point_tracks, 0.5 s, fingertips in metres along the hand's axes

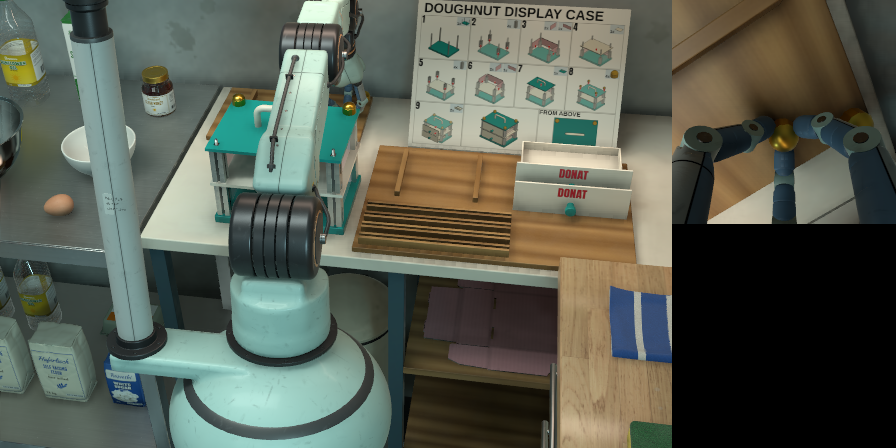R 22 -257 2052, 7 65 75, 94 -30 17, 19, tips 0 -17 146, 15 9 146, -16 10 146. Base. Camera 1088, -3 -79 -61
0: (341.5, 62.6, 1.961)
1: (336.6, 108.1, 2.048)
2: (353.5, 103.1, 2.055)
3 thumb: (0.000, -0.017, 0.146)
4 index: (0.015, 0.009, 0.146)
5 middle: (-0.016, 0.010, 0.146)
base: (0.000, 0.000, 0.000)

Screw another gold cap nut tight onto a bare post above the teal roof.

0: (336.9, 59.4, 1.912)
1: (337.8, 99.4, 2.011)
2: (347.6, 94.5, 2.015)
3 thumb: (0.000, -0.008, 0.142)
4 index: (0.003, 0.003, 0.140)
5 middle: (-0.005, 0.002, 0.140)
